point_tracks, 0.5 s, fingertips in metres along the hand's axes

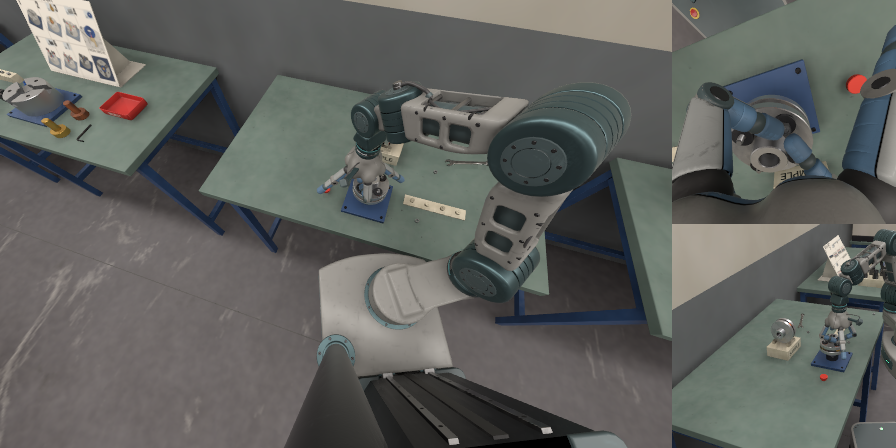R 76 -112 689, 0 42 91, -16 -90 41, 7, tips 0 -13 128, 124 0 138, 0 13 129, -124 0 138. Base. Camera 683, 0 -42 -91
0: (364.4, 160.4, 0.580)
1: (360.7, 190.3, 0.684)
2: (358.8, 182.9, 0.695)
3 thumb: (0.000, -0.013, 0.128)
4 index: (0.124, 0.000, 0.138)
5 middle: (0.000, 0.013, 0.129)
6 ring: (-0.124, 0.000, 0.138)
base: (0.000, 0.000, 0.000)

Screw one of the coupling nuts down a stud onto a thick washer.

0: (363.9, 162.9, 0.589)
1: (363.2, 190.6, 0.695)
2: (355.9, 186.1, 0.702)
5 middle: (0.000, 0.013, 0.127)
